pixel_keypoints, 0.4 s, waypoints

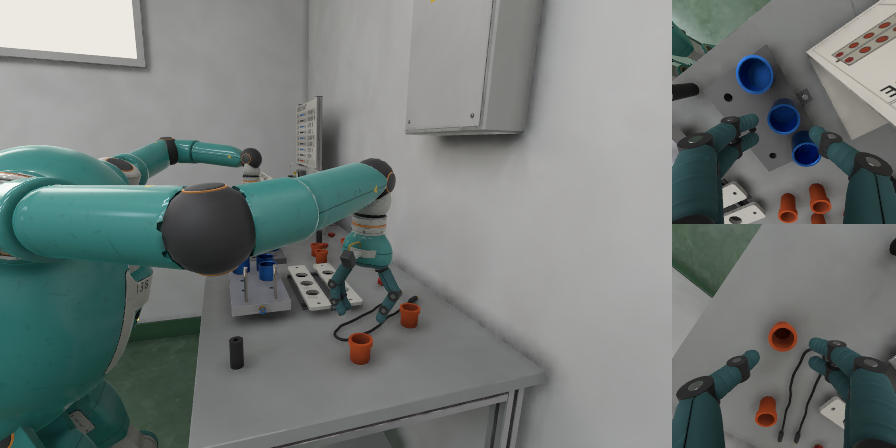R 48 155 639, -5 97 24, -89 -15 43, 54, tips 0 -36 145, 12 35 147, -12 35 147. L -291 14 1216, -4 98 19, 28 -17 94, 55, tips 0 37 145, 12 -35 146, -12 -36 147. Base. Camera 390, 2 -98 -22

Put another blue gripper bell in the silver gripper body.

R530532500543633502508618498t500500500i500500499m500500499 L416472506422519509410527502t500500500i500500500m500500500 B500500500
